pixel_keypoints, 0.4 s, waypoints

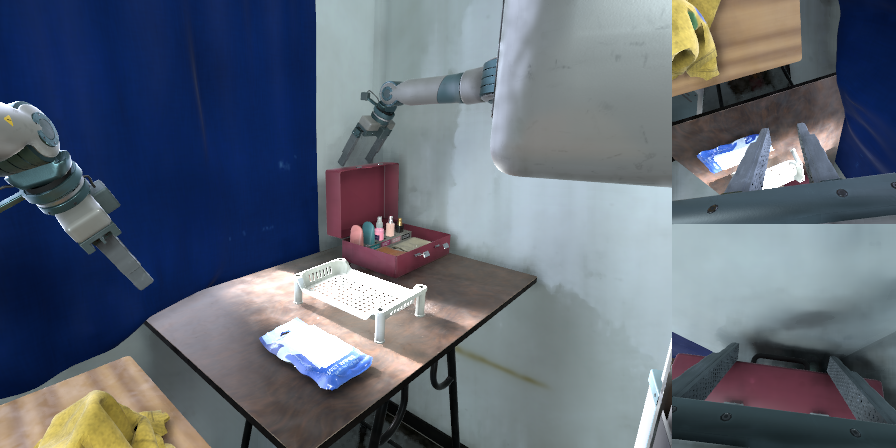R 68 -218 1372, -42 67 61, 70 -19 69, 127. L -319 77 644, 18 67 72, -68 -44 58, 39. Base. Camera 461, 1 -96 -27

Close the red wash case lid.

R535365504503412503532406503 L254495500294557500308584500 B500500500
